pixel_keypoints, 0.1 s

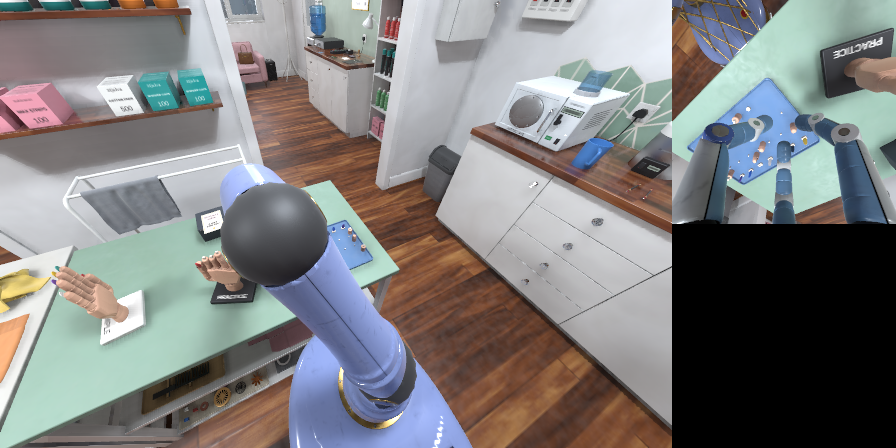R -183 94 683, -1 69 72, -73 -50 47, 31, tips 0 -23 147, 20 11 147, -20 12 147. Base. Camera 731, 0 -69 -72

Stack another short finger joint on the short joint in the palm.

R449509539458557526451537542t500500501i501500500m500500500
